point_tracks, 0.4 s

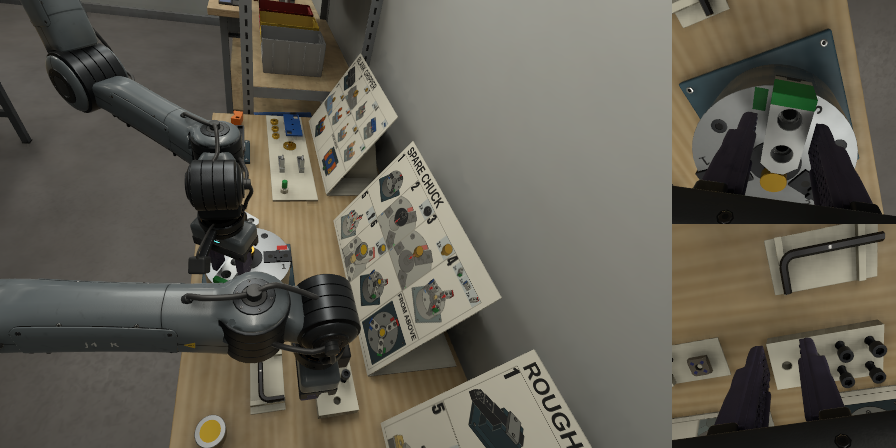R -44 244 534, -15 69 70, -18 -72 67, 27. L -195 80 641, -13 65 75, -93 -34 14, 44. Base. Camera 663, 15 -70 -70
0: (315.7, 345.7, 0.449)
1: (308.9, 395.7, 0.518)
2: (305.3, 365.0, 0.549)
10: (222.7, 224.2, 0.550)
11: (215.2, 259.6, 0.645)
12: (245.7, 271.8, 0.636)
base: (0.000, 0.000, 0.000)

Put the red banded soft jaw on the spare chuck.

0: (315.3, 346.0, 0.449)
1: (308.6, 396.0, 0.518)
2: (305.0, 365.2, 0.549)
10: (225.3, 195.0, 0.556)
11: (214.1, 237.1, 0.645)
12: (250.2, 243.8, 0.646)
